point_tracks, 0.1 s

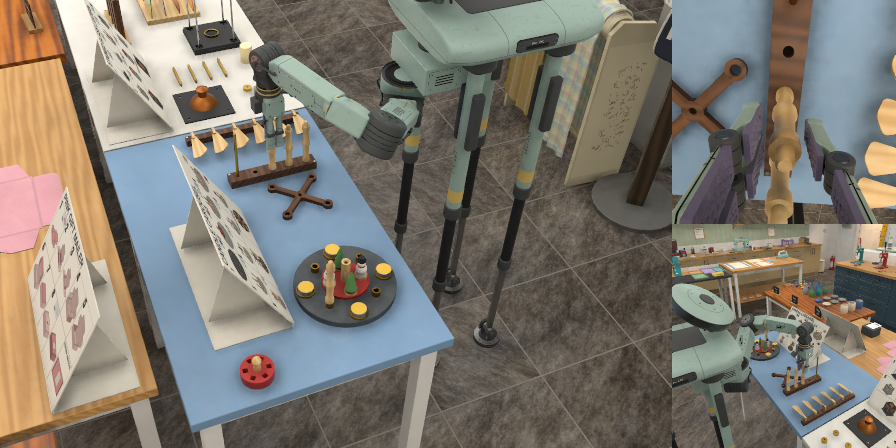R -174 -233 2103, -2 72 70, -45 -63 63, 31. Base. Camera 1430, 2 -72 -70
0: (268.3, 99.4, 2.019)
1: (274.0, 141.7, 2.086)
2: (266.4, 131.1, 2.119)
base: (0.000, 0.000, 0.000)

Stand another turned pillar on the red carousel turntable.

0: (268.3, 99.4, 2.019)
1: (271.7, 138.5, 2.096)
2: (268.6, 134.2, 2.109)
